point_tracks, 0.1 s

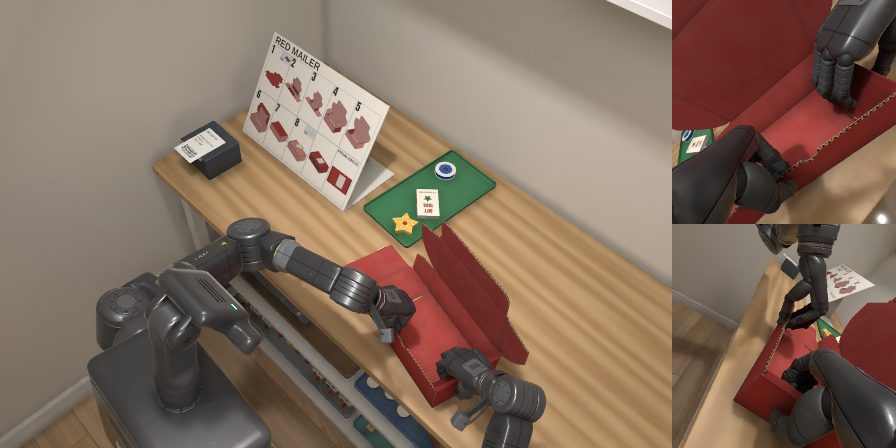R 236 325 1278, -6 52 85, -48 -77 43, 27, tips 15 28 123, 21 69 125, 4 71 125, -12 76 121, -28 71 109. L 122 227 1341, -5 65 76, -89 31 -33, 0, tips 15 -36 124, 20 -49 125, 4 -49 124, -13 -48 121, -27 -49 109. Base. Camera 2045, -1 -63 -78
0: (464.5, 363.5, 1.176)
1: (457.1, 392.9, 1.268)
2: (444.3, 372.8, 1.288)
3: (0.015, 0.028, 0.123)
4: (0.021, 0.069, 0.125)
5: (0.004, 0.071, 0.125)
6: (-0.012, 0.076, 0.121)
7: (-0.028, 0.071, 0.109)
10: (399.2, 297.8, 1.251)
11: (387.9, 331.2, 1.338)
12: (396.0, 327.7, 1.345)
13: (0.015, -0.036, 0.124)
14: (0.020, -0.049, 0.125)
15: (0.004, -0.049, 0.124)
16: (-0.013, -0.048, 0.121)
17: (-0.027, -0.049, 0.109)
base: (0.000, 0.000, 0.000)

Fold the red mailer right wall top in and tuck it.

0: (462.5, 361.3, 1.183)
1: (454.4, 389.7, 1.275)
2: (447.0, 378.7, 1.287)
3: (0.017, 0.042, 0.119)
4: (0.021, 0.061, 0.123)
5: (0.004, 0.067, 0.124)
6: (-0.012, 0.074, 0.122)
7: (-0.028, 0.069, 0.109)
10: (399.2, 298.5, 1.252)
11: (387.8, 331.9, 1.339)
12: (396.1, 328.3, 1.346)
13: (0.017, -0.060, 0.114)
14: (0.020, -0.040, 0.121)
15: (0.004, -0.046, 0.122)
16: (-0.011, -0.041, 0.118)
